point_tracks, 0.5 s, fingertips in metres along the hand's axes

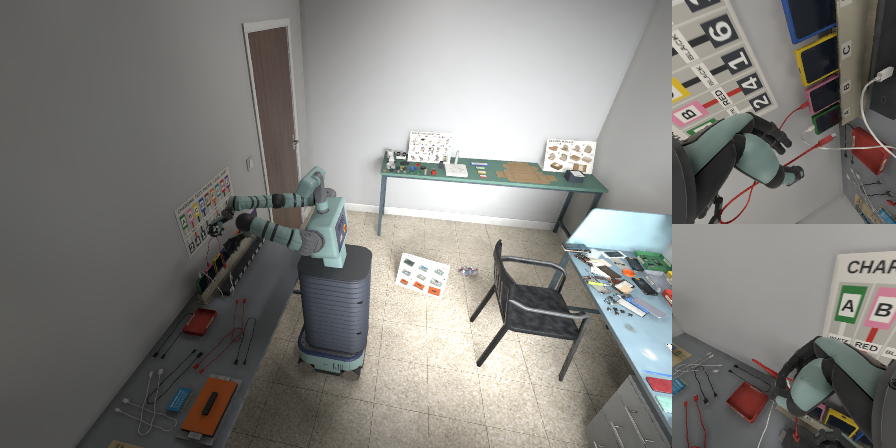R -607 69 1665, 4 98 -21, -99 6 8, 0, tips 15 32 90, 16 43 91, 6 37 54. L -574 147 1797, -19 84 -51, 98 11 -18, 28, tips 13 -19 104, 18 -60 105, 3 -59 105. Base. Camera 2147, -1 -83 -55
0: (215.2, 213.5, 1.690)
1: (216.4, 236.6, 1.665)
2: (212.6, 236.8, 1.666)
3 thumb: (0.015, 0.032, 0.090)
4 index: (0.016, 0.043, 0.091)
5 middle: (0.006, 0.037, 0.054)
10: (236.9, 231.4, 1.859)
11: (233.4, 250.7, 1.793)
12: (225.3, 249.6, 1.802)
13 thumb: (0.013, -0.019, 0.104)
14 index: (0.018, -0.060, 0.105)
15 middle: (0.003, -0.059, 0.105)
base: (0.000, 0.000, 0.000)

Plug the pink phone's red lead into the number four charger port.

0: (212.8, 214.0, 1.686)
1: (218.1, 236.5, 1.665)
2: (214.0, 237.2, 1.663)
3 thumb: (0.015, 0.035, 0.089)
4 index: (0.017, 0.040, 0.089)
10: (237.0, 231.3, 1.860)
11: (233.4, 250.6, 1.793)
12: (225.3, 249.5, 1.802)
14 index: (0.018, -0.059, 0.105)
15 middle: (0.004, -0.060, 0.105)
